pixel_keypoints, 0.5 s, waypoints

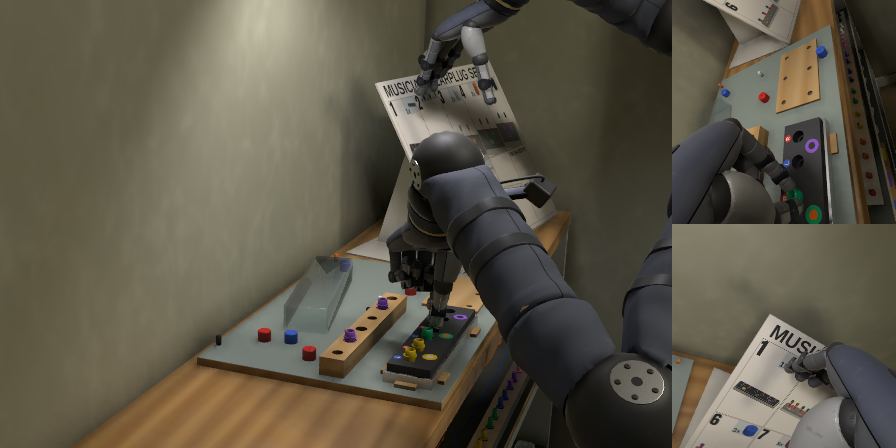R 169 -188 1406, -3 96 27, -74 -20 65, 96, tips 15 -12 123, 21 106 124, 4 106 125, -13 107 122, -28 104 102. L 113 105 1134, -3 96 26, 7 27 -96, 0, tips 15 -35 125, 16 -56 126, 7 -44 64, -10 -42 58, -21 -41 53. Camera 446, 3 -96 -27

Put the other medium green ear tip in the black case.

R622173500 L603484500598640498595629502t500504500i499496500m500500500r500500500l500500501
